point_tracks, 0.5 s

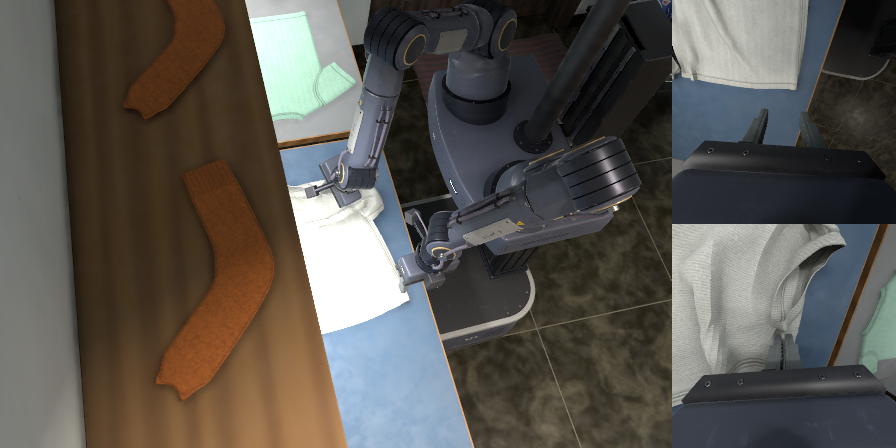R -18 -91 1632, -28 7 96, -44 -89 -7, 3. L 164 123 1399, -15 46 88, 93 -25 29, 45. Base. Camera 1450, 7 -44 -90
0: (342.4, 178.9, 1.518)
1: (329.9, 189.9, 1.633)
2: (325.6, 181.2, 1.632)
10: (429.9, 258.3, 1.294)
11: (428.0, 277.9, 1.409)
12: (400.1, 286.4, 1.390)
base: (0.000, 0.000, 0.000)

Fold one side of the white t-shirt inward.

0: (340.4, 174.3, 1.516)
1: (329.7, 188.3, 1.631)
2: (325.0, 178.8, 1.631)
10: (429.9, 258.3, 1.294)
11: (428.0, 278.0, 1.409)
12: (400.1, 286.4, 1.390)
